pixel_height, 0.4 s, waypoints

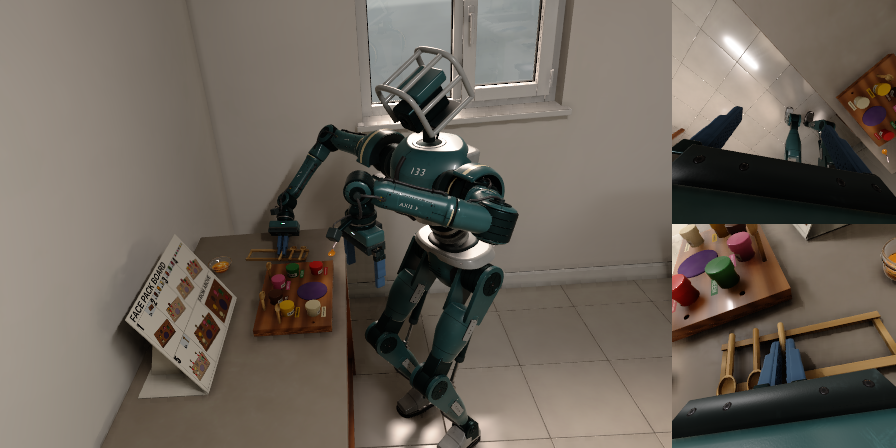R -293 999 1659, -12 64 -76, -99 0 15, 8. L 8 666 1000, 0 100 0, -51 0 86, 110. Base. Camera 1017, -4 47 88, 100 9 0

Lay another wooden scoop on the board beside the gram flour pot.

R274245094517487544492 B500500500
